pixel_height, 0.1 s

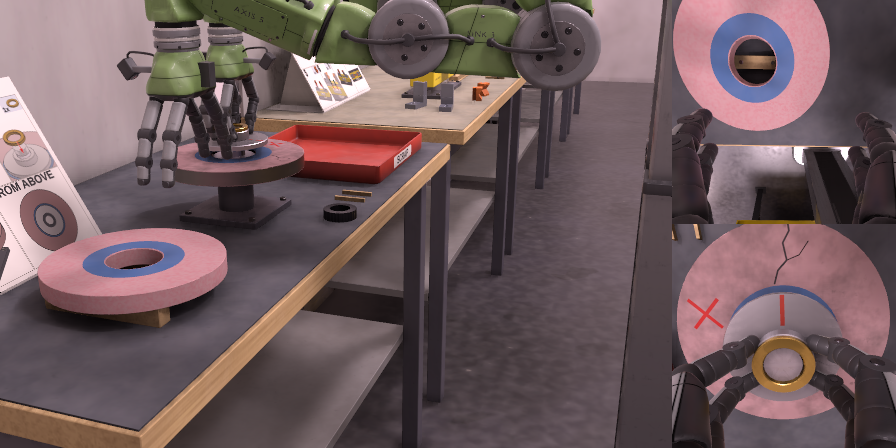R -188 286 1346, 0 100 0, -37 0 -93, 40, tips 19 -28 145, 18 28 145, -18 27 145, -18 -29 145. L -205 258 1017, 0 100 0, 37 0 93, 126, tips 18 74 147, 18 -74 147, -18 -74 147, -18 74 147. Base. Camera 439, -1 33 95, 100 2 0

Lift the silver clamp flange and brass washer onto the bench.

R231124162500500500485t499528489i500461482m500461482r500541480 L187161181500500500500 B500500500
